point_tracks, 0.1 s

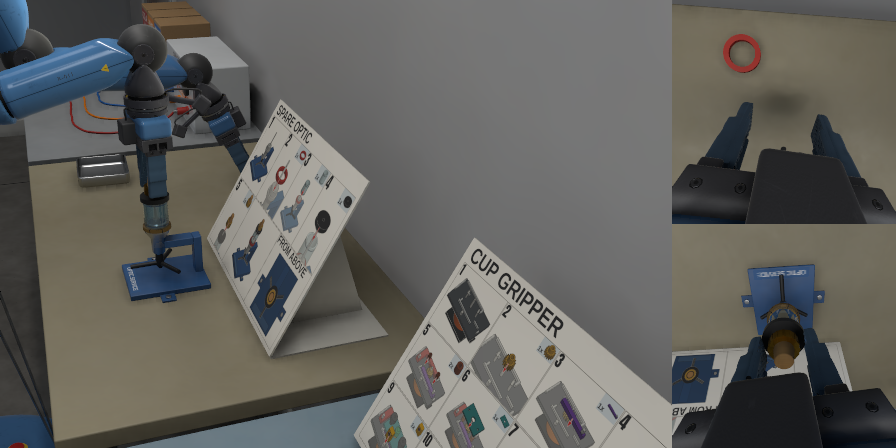R -301 -66 1359, -2 91 42, -46 -38 80, 42. L -200 -135 1786, 40 79 47, 22 42 -88, 64. Base. Camera 702, 2 -91 -42
0: (146.5, 113.1, 1.308)
1: (157.5, 189.8, 1.335)
2: (146.8, 176.8, 1.384)
10: (216.6, 113.8, 1.729)
11: (244.8, 167.8, 1.749)
12: (240.2, 154.1, 1.823)
base: (0.000, 0.000, 0.000)

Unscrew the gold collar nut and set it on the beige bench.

0: (146.2, 113.3, 1.308)
1: (155.2, 187.6, 1.344)
2: (148.3, 179.3, 1.375)
